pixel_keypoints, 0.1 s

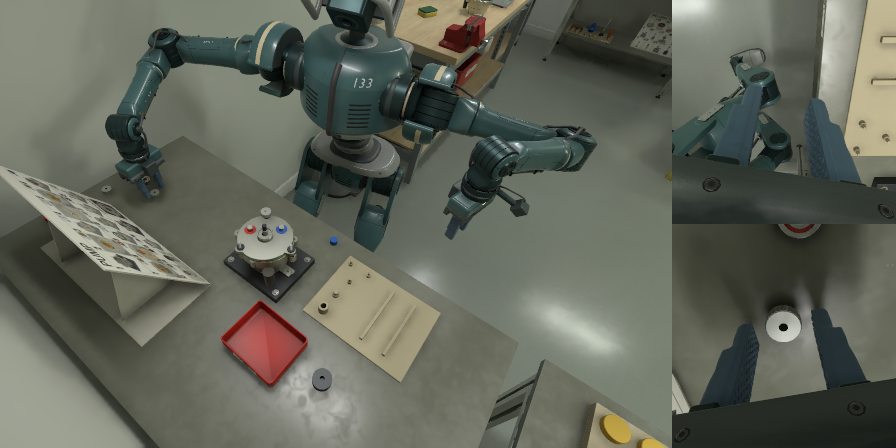R -532 -103 1009, -6 63 77, 48 -66 58, 40. L 272 11 784, -6 62 78, -76 47 -44, 32. Base. Camera 777, 6 -63 -77

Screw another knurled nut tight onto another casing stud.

R303400504 L638451500 B500500500
